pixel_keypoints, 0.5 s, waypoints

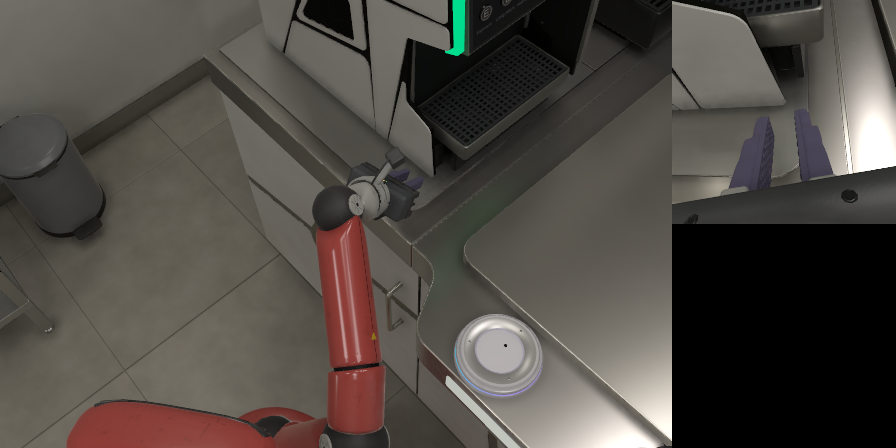R 130 -78 1275, 57 -26 78, 77 49 -40, 19. Camera 2032, -9 -54 -84

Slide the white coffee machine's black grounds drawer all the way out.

R560443495585415497603431497
